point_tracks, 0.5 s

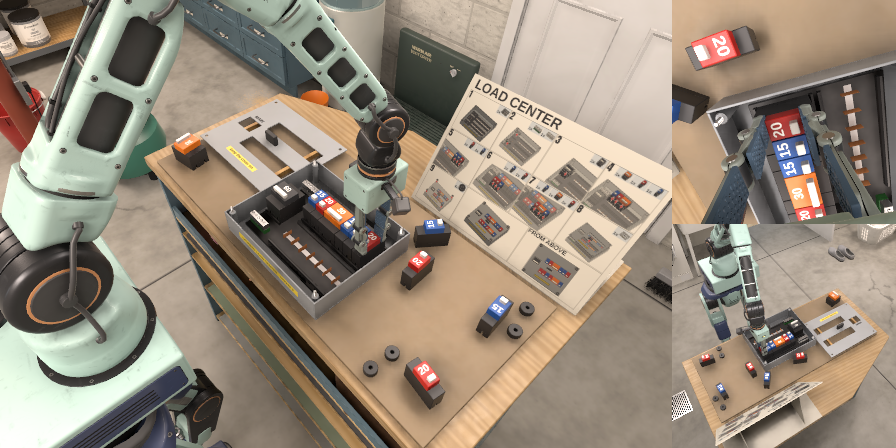R 67 26 885, 1 65 76, -76 50 -42, 37. Base. Camera 774, -1 -66 -75
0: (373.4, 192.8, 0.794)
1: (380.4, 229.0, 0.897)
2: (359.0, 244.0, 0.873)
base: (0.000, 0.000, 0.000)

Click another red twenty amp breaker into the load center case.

0: (373.4, 193.5, 0.796)
1: (382.5, 228.1, 0.901)
2: (356.6, 246.3, 0.872)
